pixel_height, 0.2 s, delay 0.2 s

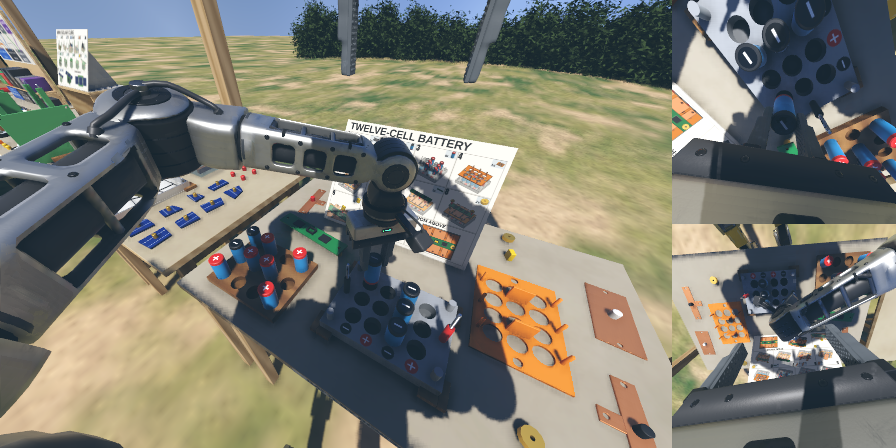R 70 25 272, 0 100 0, -93 0 36, 110. L 77 351 292, 0 100 1, -97 0 -25, 32. Base. Head 12 41. Camera 459, 0 65 76, 100 0 0

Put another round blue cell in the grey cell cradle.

R406063435 L372263101500500500489 B500500500
